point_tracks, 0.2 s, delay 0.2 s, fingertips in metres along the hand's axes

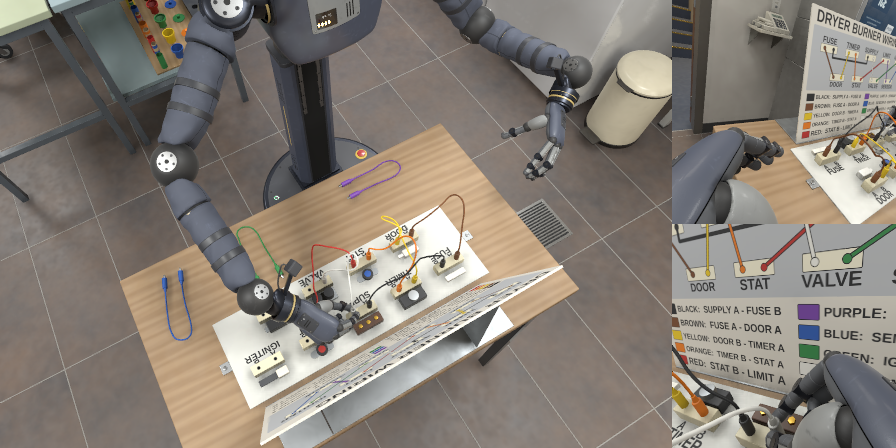R 35 192 1104, 65 -7 76, 58 69 -43, 1, tips 14 34 124, 17 55 126, 7 45 63, -10 42 56, -22 42 51. L 421 -165 1183, -74 52 43, -27 -81 53, 96, tips 15 12 123, 21 -106 124, 4 -106 125, -13 -107 122, -28 -104 102. Camera 1131, -4 -46 -89
0: (313.4, 323.8, 1.013)
1: (348.0, 308.0, 1.108)
2: (353.9, 315.5, 1.099)
3 thumb: (0.014, 0.034, 0.124)
4 index: (0.017, 0.055, 0.126)
5 middle: (0.007, 0.045, 0.063)
6 ring: (-0.010, 0.042, 0.056)
7 little: (-0.022, 0.042, 0.051)
10: (564.6, 120.6, 1.131)
11: (505.4, 134.2, 1.213)
12: (528.2, 170.9, 1.152)
13 thumb: (0.015, 0.012, 0.123)
14 index: (0.021, -0.106, 0.124)
15 middle: (0.004, -0.106, 0.125)
16 ring: (-0.013, -0.107, 0.122)
17 little: (-0.028, -0.104, 0.102)

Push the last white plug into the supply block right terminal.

0: (316.2, 325.0, 1.012)
1: (348.8, 308.0, 1.110)
2: (354.3, 315.2, 1.103)
3 thumb: (0.017, 0.044, 0.121)
4 index: (0.018, 0.046, 0.122)
5 middle: (0.007, 0.046, 0.062)
6 ring: (-0.011, 0.043, 0.056)
7 little: (-0.021, 0.042, 0.051)
10: (564.6, 120.6, 1.131)
11: (505.5, 134.4, 1.213)
12: (528.3, 171.0, 1.152)
